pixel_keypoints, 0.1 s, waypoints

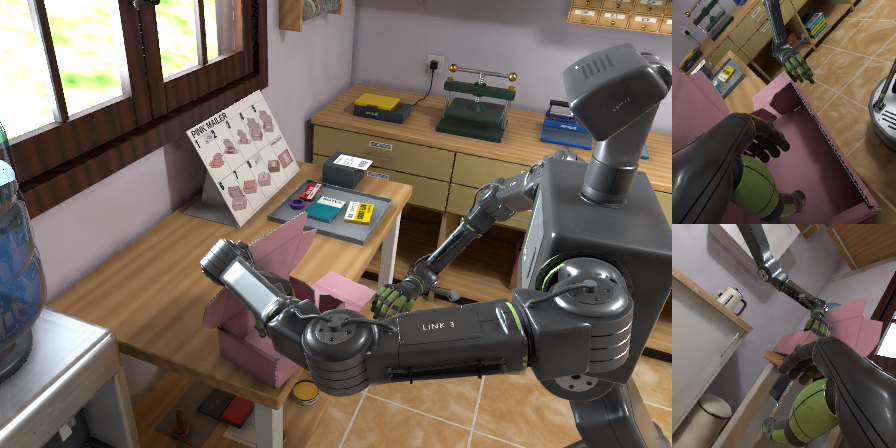R 130 249 1331, -51 79 -34, -26 -51 -82, 55, tips 15 12 124, 21 82 126, 4 82 125, -12 83 122, -27 85 109. L -122 195 1078, -4 86 51, -58 40 -71, 50, tips 15 -14 124, 21 -79 126, 4 -79 126, -13 -80 122, -27 -82 109. Base. Camera 1644, 5 -85 -52

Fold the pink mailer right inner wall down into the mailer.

R561582510542651513535632509t500500500i500500500m500500500r500501500l500500500 L440610553429693549453662551t500501500i500500500m500500500r500500500l500499500 B500500500
